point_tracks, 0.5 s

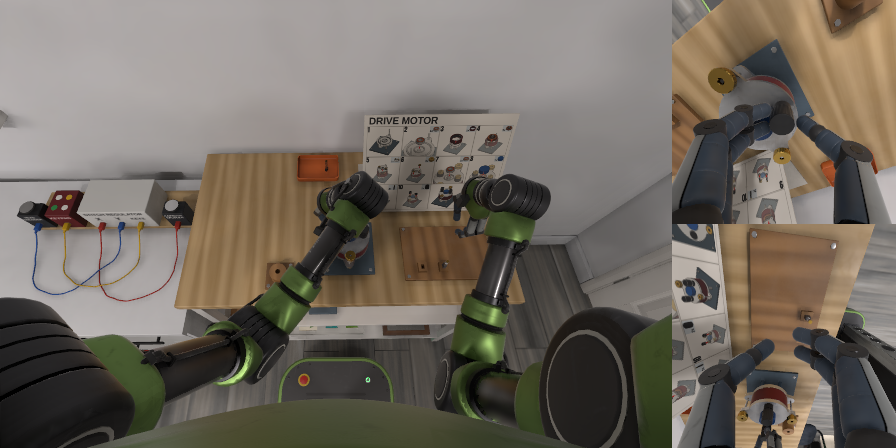R 312 -2 809, 0 47 88, 22 86 -46, 20, tips 0 -19 145, 12 18 146, -12 18 147. L -3 11 857, 0 46 89, -83 -49 25, 27, tips 0 23 145, 12 -22 146, -12 -22 147. Base. Head 0 62. Camera 1755, 0 -47 -88
0: (478.2, 196.1, 0.703)
1: (456.4, 215.3, 0.818)
2: (462.7, 229.1, 0.799)
3: (0.000, -0.019, 0.145)
4: (0.012, 0.018, 0.146)
5: (-0.012, 0.018, 0.147)
10: (333.6, 204.2, 0.750)
11: (326.4, 222.9, 0.863)
12: (341.3, 231.7, 0.851)
13: (0.000, 0.023, 0.145)
14: (0.012, -0.022, 0.146)
15: (-0.012, -0.022, 0.147)
base: (0.000, 0.000, 0.000)
head: (-0.001, 1.082)

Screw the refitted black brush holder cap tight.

0: (478.1, 196.1, 0.703)
1: (456.3, 215.3, 0.818)
2: (462.6, 229.1, 0.799)
4: (0.012, 0.017, 0.146)
5: (-0.012, 0.019, 0.147)
10: (333.6, 204.1, 0.750)
11: (330.1, 225.0, 0.860)
12: (337.5, 229.4, 0.854)
13: (0.000, 0.004, 0.139)
14: (0.012, -0.009, 0.142)
15: (-0.012, -0.007, 0.142)
